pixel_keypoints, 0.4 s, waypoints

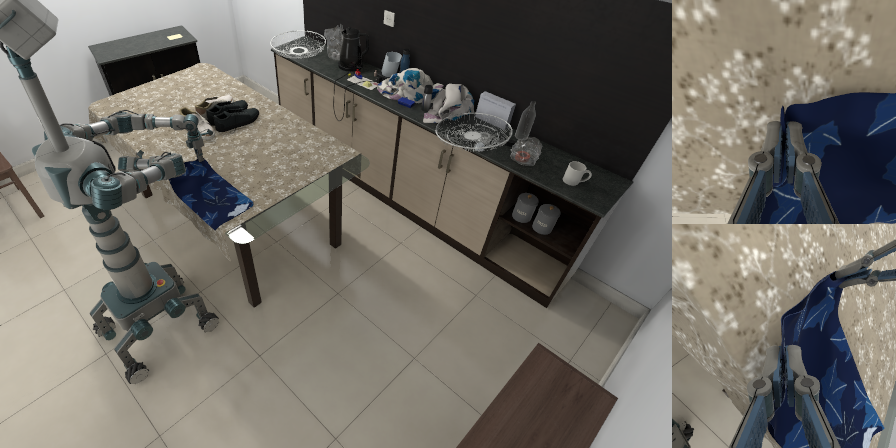R -861 -263 2231, 54 7 84, 71 -58 -41, 2. L -724 -350 2341, -1 70 71, 70 51 -50, 2. Base. Camera 2235, 0 -70 -71

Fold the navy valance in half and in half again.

R311413488331421488332420490 L360370488366399490365397487 B499500500
